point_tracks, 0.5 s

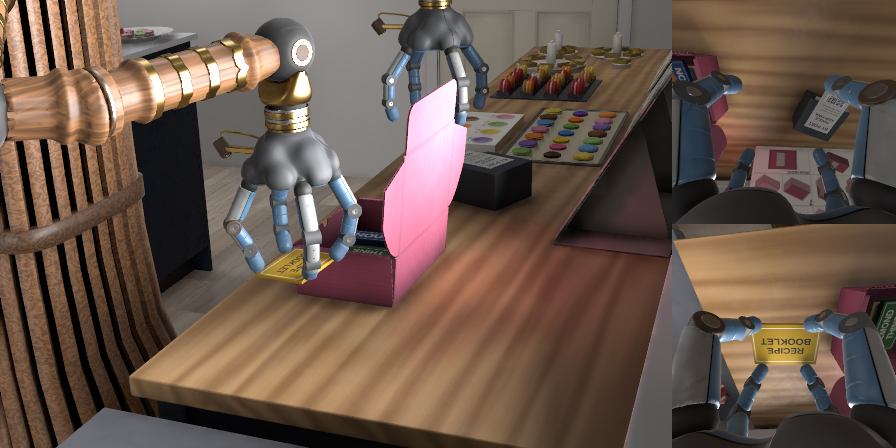R -55 42 1331, 5 94 34, 95 -14 26, 91, tips 0 -55 179, 54 -3 178, -3 55 179, -54 3 178. L 185 -217 1767, 5 94 34, -37 -30 88, 152, tips 0 86 179, 87 0 178, 0 -86 179, -86 0 179. Base. Camera 1411, -5 -94 -34
0: (289.9, 169.9, 1.291)
1: (256.1, 259.1, 1.317)
2: (333.7, 247.1, 1.346)
3: (0.000, -0.055, 0.179)
4: (0.054, -0.003, 0.178)
5: (-0.003, 0.055, 0.179)
6: (-0.054, 0.003, 0.178)
10: (434.8, 39.4, 1.726)
11: (414.7, 96.4, 1.842)
12: (458.3, 114.4, 1.691)
13: (0.000, 0.086, 0.179)
14: (0.087, 0.000, 0.178)
15: (0.000, -0.086, 0.179)
16: (-0.086, 0.000, 0.179)
base: (0.000, 0.000, 0.000)

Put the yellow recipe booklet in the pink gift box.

0: (305.8, 151.3, 1.356)
1: (278.8, 236.2, 1.383)
2: (342.0, 225.9, 1.410)
3: (0.000, -0.050, 0.178)
4: (0.047, 0.000, 0.177)
5: (0.000, 0.048, 0.177)
6: (-0.047, 0.000, 0.177)
10: (434.6, 39.4, 1.726)
11: (414.6, 96.3, 1.842)
12: (458.3, 114.4, 1.691)
14: (0.086, 0.000, 0.178)
15: (-0.001, -0.087, 0.179)
